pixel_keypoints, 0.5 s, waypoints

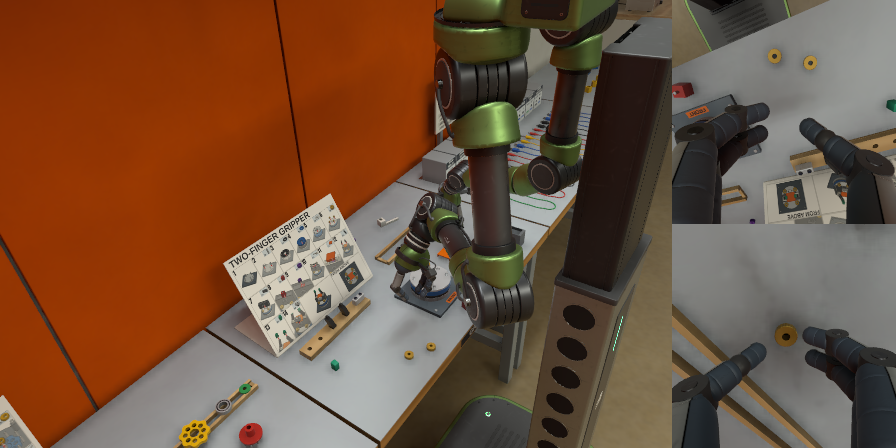R 391 -3 1794, 10 82 56, 35 50 -80, 33, tips 0 -25 144, 12 25 146, -12 26 146. L 197 176 1329, 11 82 57, -90 32 -30, 27, tips 0 23 145, 12 -21 146, -12 -22 147. Base. Camera 1883, -10 -82 -56

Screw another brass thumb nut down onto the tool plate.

R612453500607491502617504498t500497502i500501501m500500501 L571562455568627452577613460t500500500i500500500 B500500500
